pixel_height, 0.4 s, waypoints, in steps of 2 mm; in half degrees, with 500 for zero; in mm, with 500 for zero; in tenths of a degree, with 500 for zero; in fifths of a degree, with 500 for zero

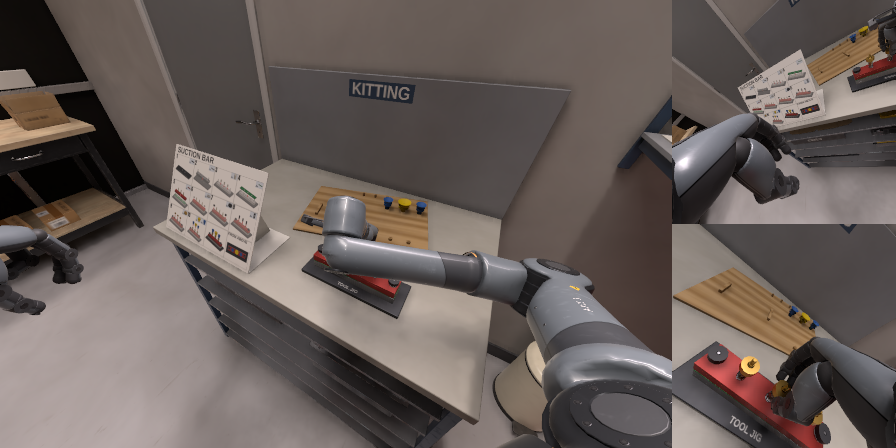R 52 459 449, -1 100 0, 51 0 86, 22, tips 16 27 123, 25 66 124, 6 65 124, -14 43 56. L -403 284 210, 0 100 0, 0 0 -100, 32, tips 17 -22 124, 26 -71 124, 6 -71 124, -13 -40 67. Base. Head -17 38. Camera 1413, 0 62 78, 100 0 0

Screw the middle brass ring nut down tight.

R355253478500500499506t501498499i500504500m500504499r500499501 L049288564500500500499t500500500i500500500m500500500r500500499 B500500500 E500500
